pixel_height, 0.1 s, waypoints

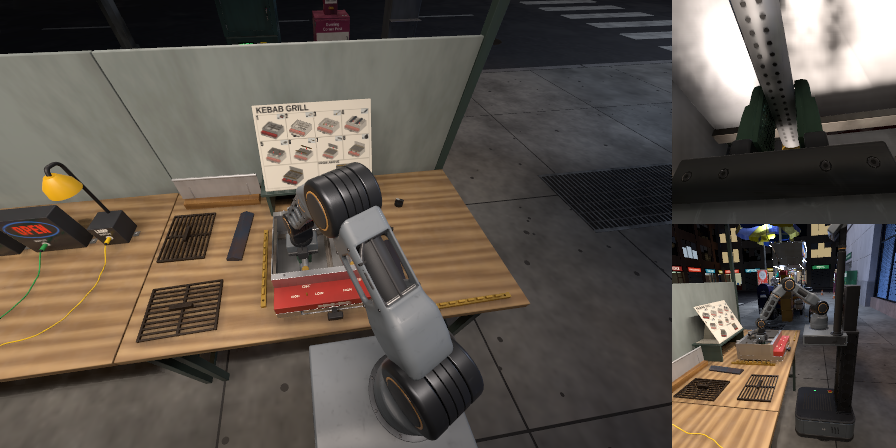R -107 726 463, 0 100 0, 99 0 14, 21. Base. Head -8 50. Camera 802, 0 77 64, 100 0 0

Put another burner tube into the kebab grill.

R304256075500501500479 B500500500
